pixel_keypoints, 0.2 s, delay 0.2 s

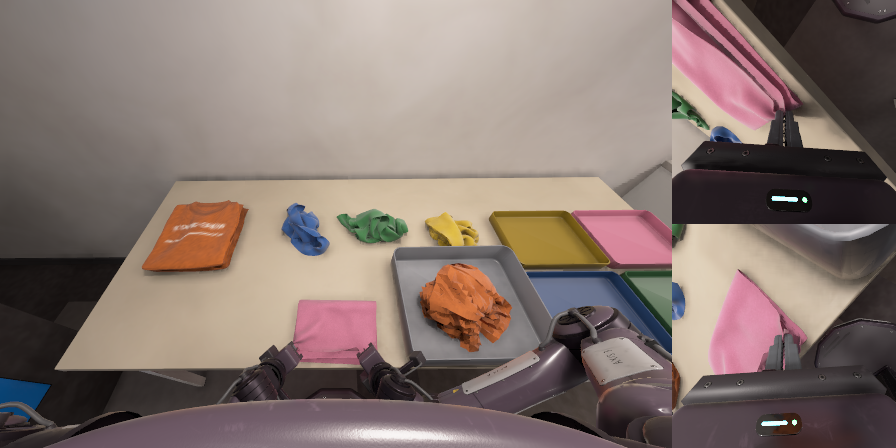R 95 355 654, -7 12 99, 60 80 -5, 3. L -126 349 663, 14 11 98, -76 65 3, 2. Base. Head 0 50. Camera 761, -1 -64 -77

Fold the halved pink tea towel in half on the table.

R546725502533690501536696502 L436718503451690502455684503 B500500500
